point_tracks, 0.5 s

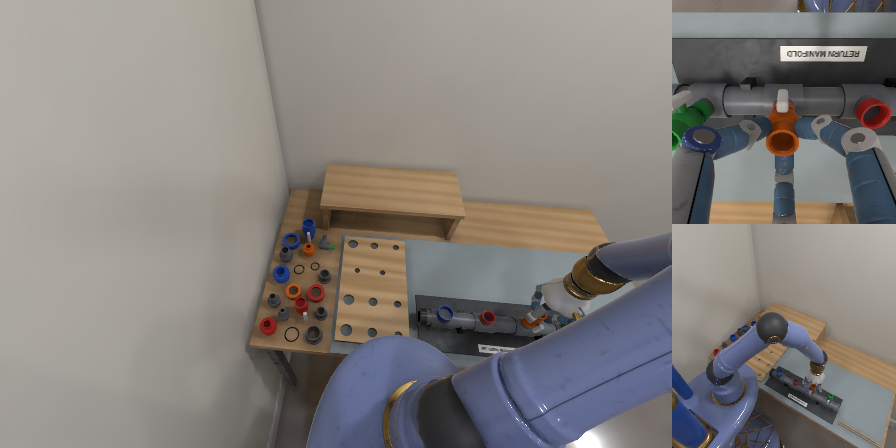R 505 223 725, 1 61 79, -81 -46 36, 23, tips 0 -21 146, 16 10 146, -16 10 146. Base. Camera 843, 0 -62 -79
0: (568.2, 292.6, 0.630)
1: (547.5, 317.9, 0.717)
2: (529.1, 308.1, 0.732)
3: (0.000, -0.021, 0.146)
4: (0.016, 0.010, 0.146)
5: (-0.016, 0.010, 0.146)
base: (0.000, 0.000, 0.000)

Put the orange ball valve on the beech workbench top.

0: (570.7, 290.6, 0.622)
1: (545.7, 314.5, 0.713)
2: (534.4, 308.5, 0.722)
3: (0.000, 0.005, 0.131)
4: (-0.011, -0.008, 0.124)
5: (0.012, -0.009, 0.124)
